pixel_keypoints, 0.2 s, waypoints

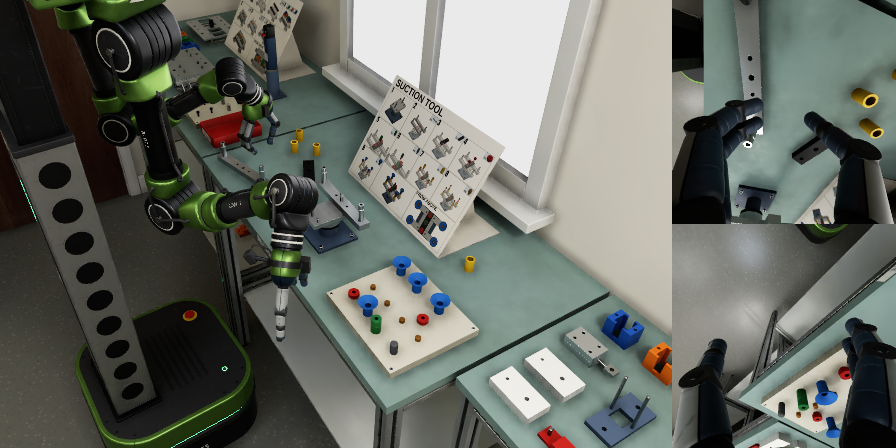R -92 163 1205, 1 78 63, 19 -62 76, 126, tips 0 -75 146, 12 74 147, -12 74 147. L -209 -223 1676, 0 77 64, 73 -43 52, 45, tips 0 31 145, 12 -31 146, -12 -31 146. Base. Camera 970, -1 -78 -63

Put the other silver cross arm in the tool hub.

R450554500444661500462582500 L410324497424375497405388497t500500500i500500500m500500500 B500500500
